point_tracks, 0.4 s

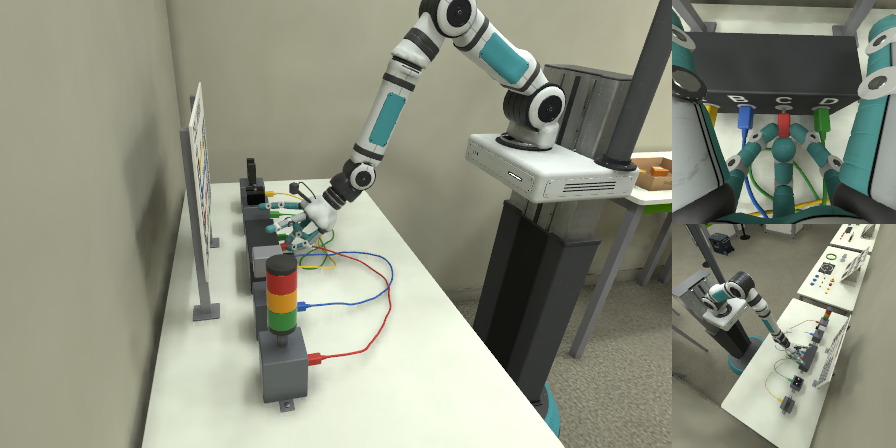R -120 49 1079, -70 69 16, 38 18 91, 91, tips 0 -125 122, 111 -36 130, 10 10 145, 12 -17 93, -12 -6 145. Base. Camera 597, 5 -89 -46
0: (320.9, 209.6, 1.060)
1: (277.5, 239.0, 1.029)
2: (298.2, 245.0, 1.129)
3: (0.000, -0.125, 0.122)
4: (0.111, -0.036, 0.130)
5: (0.010, 0.010, 0.145)
6: (0.012, -0.017, 0.093)
7: (-0.012, -0.006, 0.145)
base: (0.000, 0.000, 0.000)

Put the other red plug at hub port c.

0: (319.0, 209.7, 1.059)
1: (276.9, 239.6, 1.034)
2: (295.0, 244.7, 1.121)
4: (0.112, -0.037, 0.130)
5: (0.001, 0.003, 0.139)
6: (0.012, -0.017, 0.094)
7: (-0.003, -0.001, 0.139)
